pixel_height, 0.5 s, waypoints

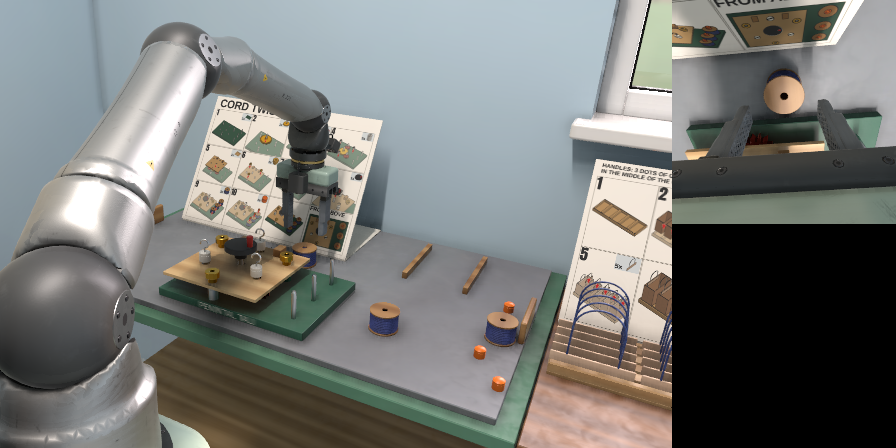R -39 443 1081, -1 100 -1, 90 0 -44, 66. Base. Camera 539, 2 38 93, 100 -5 0

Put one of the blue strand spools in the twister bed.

R304252035501500500499 B500500500
